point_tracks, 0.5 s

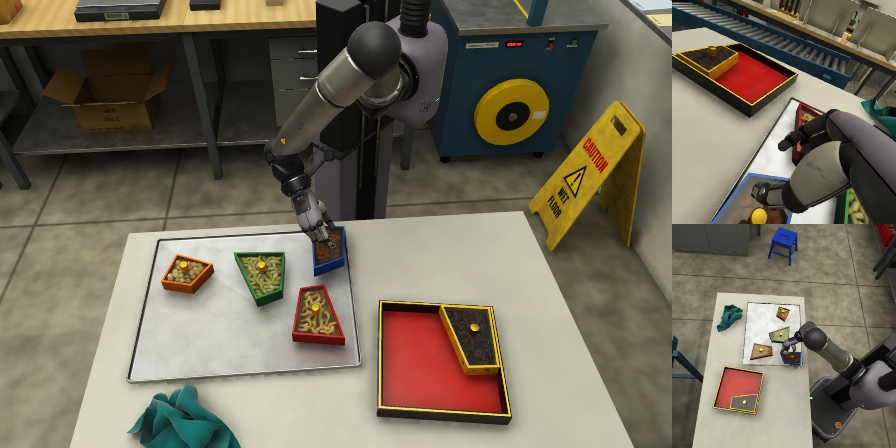R -9 24 1082, 50 59 63, 4 72 -70, 26, tips 12 13 104, 12 66 105, 5 36 62, -9 34 55. Base. Camera 894, 0 -69 -72
0: (299.9, 199.1, 1.006)
1: (330.5, 226.4, 1.098)
2: (331.3, 242.3, 1.066)
3: (0.012, 0.013, 0.104)
4: (0.012, 0.066, 0.105)
5: (0.005, 0.036, 0.062)
6: (-0.009, 0.034, 0.055)
base: (0.000, 0.000, 0.000)

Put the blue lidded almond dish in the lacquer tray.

0: (294.2, 199.4, 1.046)
1: (323.6, 224.5, 1.140)
2: (325.4, 239.7, 1.108)
3: (0.012, 0.012, 0.104)
base: (0.000, 0.000, 0.001)
